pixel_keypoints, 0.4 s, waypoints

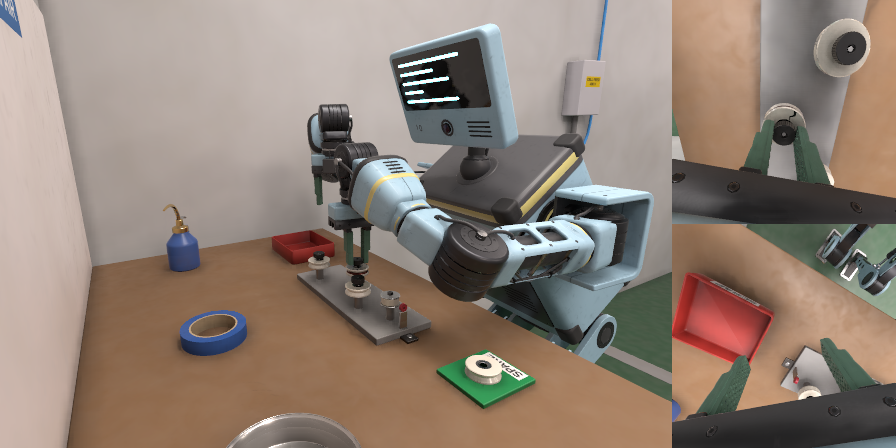R 0 -60 1043, 3 97 26, 94 7 -34, 80. L 45 72 858, 2 97 26, -95 11 -31, 24. Base. Camera 1223, -3 -97 -26

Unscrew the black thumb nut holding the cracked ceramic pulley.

L519467500516553491524545509 B500500500
